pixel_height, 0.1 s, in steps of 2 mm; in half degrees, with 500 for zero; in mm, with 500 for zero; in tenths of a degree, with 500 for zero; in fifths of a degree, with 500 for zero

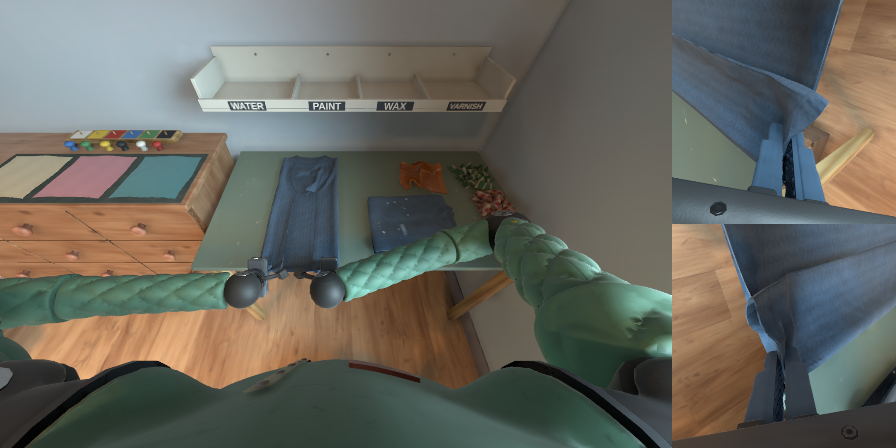R -20 696 348, 0 76 65, 0 -65 76, 4. L -230 698 347, 0 76 65, -1 65 -76, 5. Base. Head 0 52. Camera 1481, 0 79 61, 100 0 0

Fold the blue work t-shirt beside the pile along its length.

R329266400484500501496 L266266400484500500499 B500500500
